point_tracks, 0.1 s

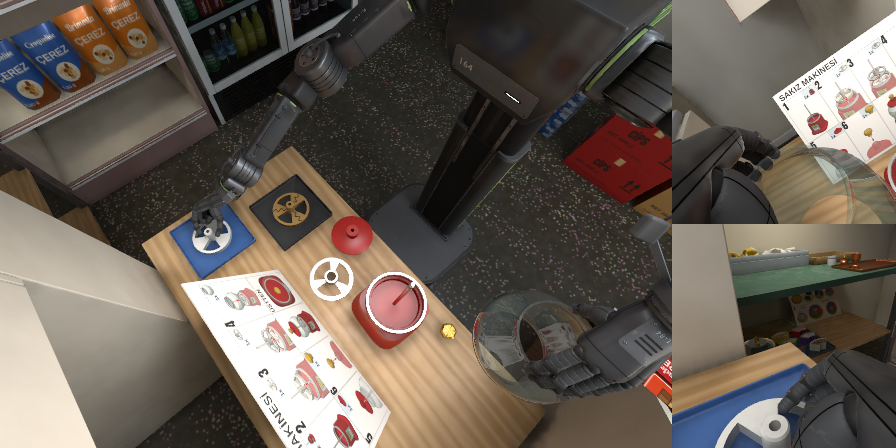R -335 20 832, -10 91 40, -99 -14 6, 22, tips 13 15 104, 13 64 105, 5 36 62, -8 34 56, -18 33 50. L 278 146 403, -9 30 95, 72 -64 27, 81, tips 13 13 102, 18 -95 101, 4 -94 105, -10 -90 102, -24 -87 87. Base. Camera 1667, -1 -40 -92
0: (204.2, 186.9, 0.784)
1: (215.1, 231.7, 0.831)
2: (199.5, 229.4, 0.834)
3: (0.013, 0.015, 0.104)
4: (0.013, 0.064, 0.105)
5: (0.005, 0.036, 0.062)
6: (-0.008, 0.034, 0.056)
7: (-0.018, 0.033, 0.050)
10: (651.7, 343.2, 0.289)
11: (574.4, 309.7, 0.417)
12: (532.1, 368.1, 0.389)
13: (0.013, 0.013, 0.102)
14: (0.018, -0.095, 0.101)
15: (0.004, -0.094, 0.105)
16: (-0.010, -0.090, 0.102)
17: (-0.024, -0.087, 0.087)
base: (0.000, 0.000, 0.000)

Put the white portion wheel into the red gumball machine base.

0: (204.8, 186.2, 0.785)
1: (215.6, 231.0, 0.832)
2: (200.0, 228.8, 0.834)
5: (0.006, 0.036, 0.062)
6: (-0.008, 0.034, 0.055)
7: (-0.018, 0.033, 0.051)
10: (652.3, 342.7, 0.289)
11: (574.6, 309.6, 0.416)
12: (532.7, 367.4, 0.389)
13: (0.008, -0.003, 0.104)
14: (0.018, -0.081, 0.105)
15: (0.004, -0.078, 0.107)
16: (-0.009, -0.083, 0.104)
